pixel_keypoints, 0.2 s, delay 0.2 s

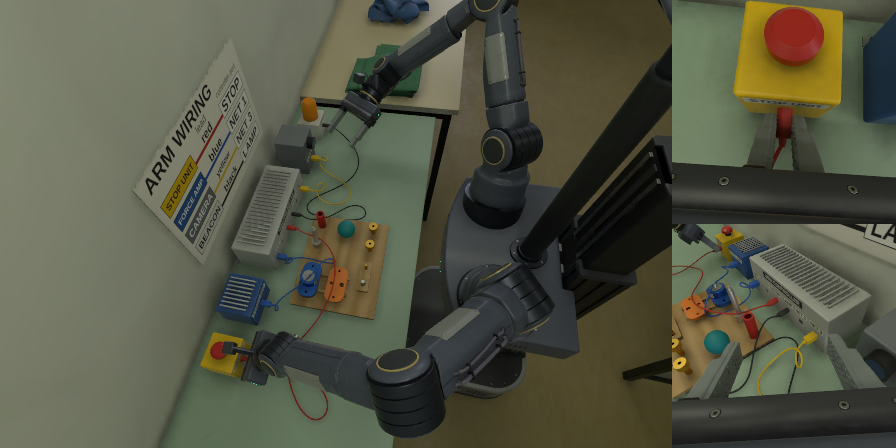R 17 -260 1075, -59 80 10, -70 -57 42, 80. L -220 339 911, -49 35 80, 22 -84 50, 14. Base. Camera 982, -8 -52 -85

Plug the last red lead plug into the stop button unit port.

R529317500 L429696498416685503410716495 B500500500
